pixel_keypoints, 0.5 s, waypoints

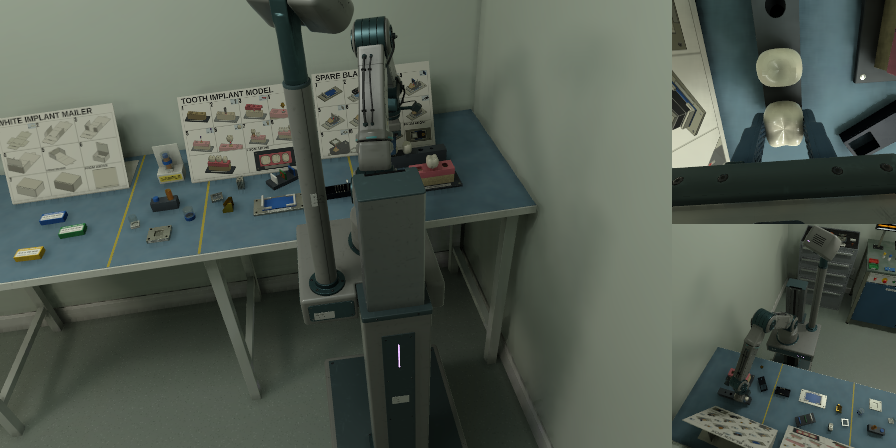R 190 -261 1810, 10 77 63, 12 62 -77, 37. Base. Camera 1032, -10 -77 -63

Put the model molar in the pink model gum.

R553314476553358475556368479 B500500500
